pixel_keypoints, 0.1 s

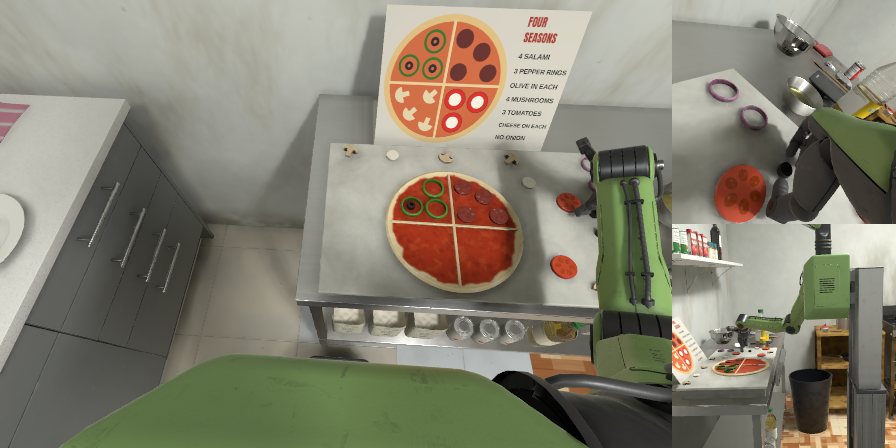R 560 -22 715, -1 47 88, 99 -11 7, 18, tips 17 24 106, 17 70 108, 6 43 74, -10 40 66. Camera 1583, 0 -47 -88

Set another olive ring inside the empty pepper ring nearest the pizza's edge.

R797438507746487506760484506t500500500i500500500m500501499r500500500
